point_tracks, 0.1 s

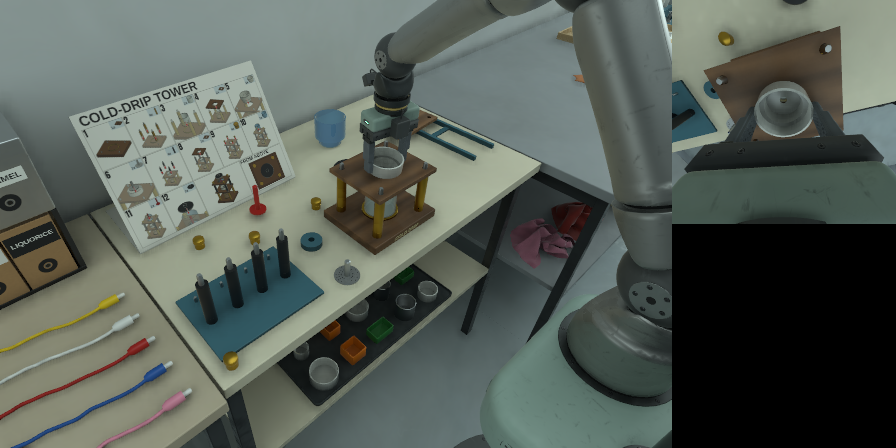R 105 -134 954, -1 74 67, 86 -34 39, 76. Base. Camera 690, 1 -75 -66
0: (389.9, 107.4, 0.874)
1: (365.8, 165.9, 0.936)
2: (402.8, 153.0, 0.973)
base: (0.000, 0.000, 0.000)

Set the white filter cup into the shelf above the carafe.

0: (390.0, 110.2, 0.877)
1: (368.1, 167.6, 0.941)
2: (401.2, 155.8, 0.975)
